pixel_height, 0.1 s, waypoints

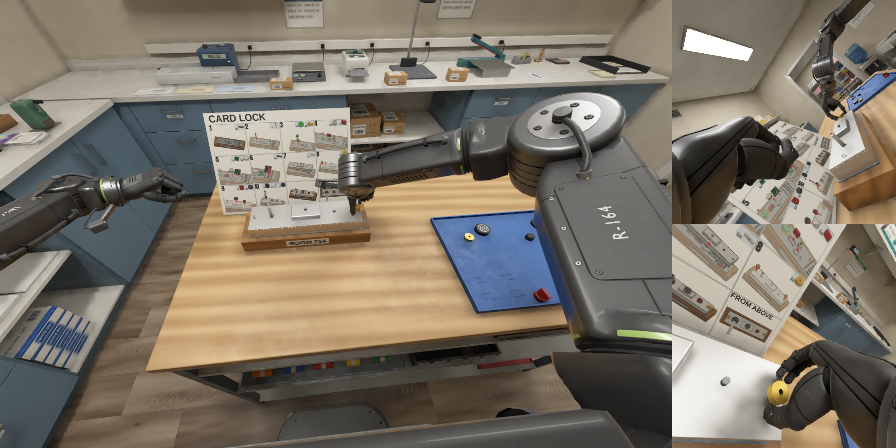R 55 457 478, 0 100 -1, 30 0 95, 36, tips 12 15 104, 20 64 106, 5 64 105, -8 35 54, -18 32 49. L -364 381 434, 59 73 34, -67 68 -30, 0, tips 29 -54 85, 17 -35 54, 4 -34 54, -8 -32 49, -19 -32 46. Base. Head -5 48. Camera 551, 0 75 67, 100 0 0

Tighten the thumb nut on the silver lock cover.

R355205094499401500499t500500500i500500500m500500500r500500501l500501501 L187194170500500500500t500499500i500500500m500500500r500500501l500501500 B500501500 E499500
